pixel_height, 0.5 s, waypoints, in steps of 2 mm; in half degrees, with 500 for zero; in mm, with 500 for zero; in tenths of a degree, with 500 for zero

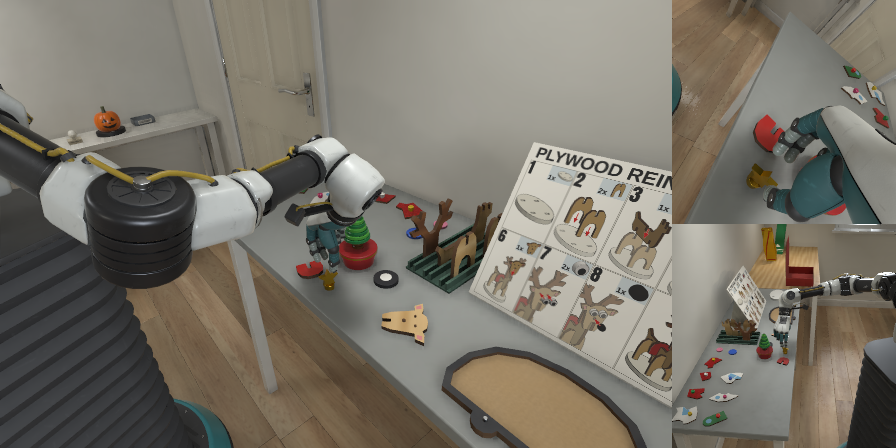R -54 448 643, 0 100 0, -51 0 86, 32, tips 15 23 125, 24 70 125, 6 70 126, -10 40 66, -21 39 59. Base. Camera 1297, -4 50 87, 100 8 0

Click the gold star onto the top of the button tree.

R327274407500500500499t500499500i500500500m500501500r500500499l499500500 B500500500
